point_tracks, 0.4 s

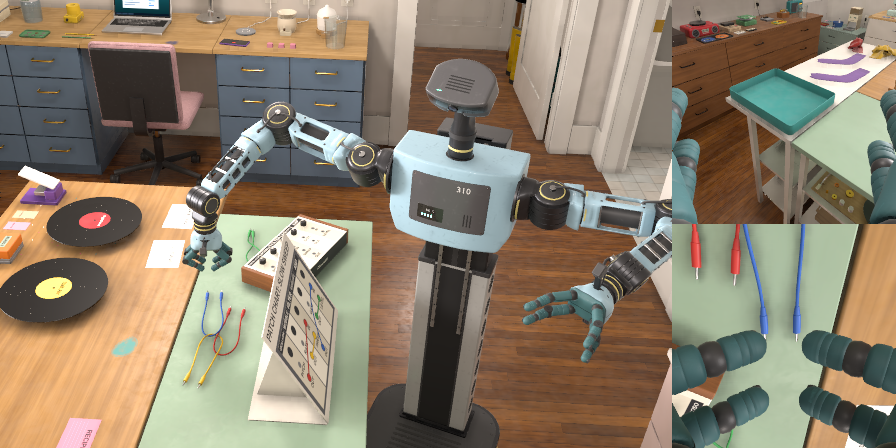R -353 126 2091, -2 84 54, -100 1 -6, 17, tips 19 -16 108, 19 17 107, -19 16 108, -19 -17 108. L 414 199 1404, -76 46 -46, -64 -43 63, 112, tips 19 66 131, 19 -66 131, -19 -66 131, -19 66 131. Base. Camera 1374, 2 -84 -54
0: (204.9, 232.2, 2.026)
1: (214.6, 268.1, 2.093)
2: (201.3, 268.4, 2.090)
3: (0.019, -0.016, 0.108)
4: (0.019, 0.017, 0.107)
5: (-0.019, 0.016, 0.108)
6: (-0.019, -0.017, 0.108)
10: (595.9, 297.4, 1.459)
11: (528.7, 311.8, 1.445)
12: (587.3, 348.8, 1.362)
13: (0.019, 0.066, 0.131)
14: (0.019, -0.066, 0.131)
15: (-0.019, -0.066, 0.131)
16: (-0.019, 0.066, 0.131)
base: (0.000, 0.000, 0.000)

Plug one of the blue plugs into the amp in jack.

0: (214.9, 248.5, 2.066)
1: (224.3, 283.2, 2.132)
2: (210.9, 283.5, 2.130)
3: (0.019, -0.017, 0.109)
4: (0.019, 0.017, 0.109)
5: (-0.019, 0.017, 0.110)
6: (-0.019, -0.017, 0.110)
10: (595.9, 297.4, 1.459)
11: (528.6, 311.7, 1.445)
12: (587.2, 348.7, 1.362)
